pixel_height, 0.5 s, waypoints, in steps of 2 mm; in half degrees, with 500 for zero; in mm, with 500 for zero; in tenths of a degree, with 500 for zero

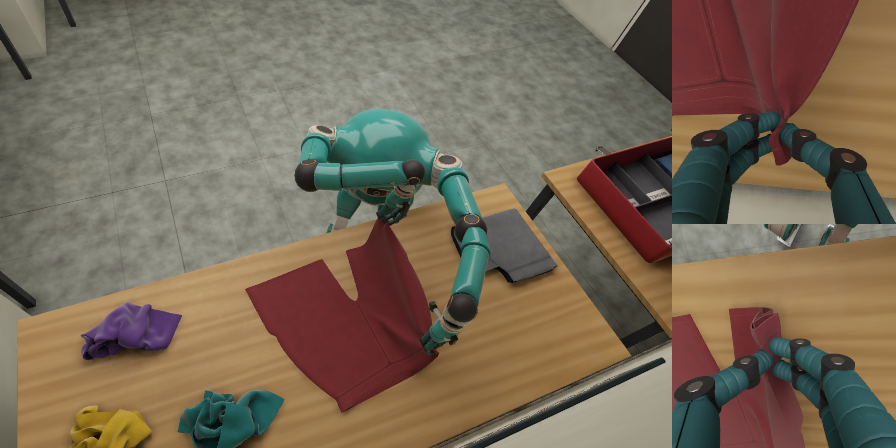R 274 1151 788, -8 100 -2, 94 9 32, 0, tips 0 -17 143, 12 -5 144, -12 -4 144. L 385 1212 390, -5 99 -10, 94 8 33, 0, tips 0 4 145, 12 -11 146, -12 -11 146. Base. Camera 2130, 7 83 55, 100 -8 0

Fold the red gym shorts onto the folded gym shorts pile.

R389218490t500521490i500485491m500483490 L432345459500500500500t500472481i500522490m500522490 B529445525
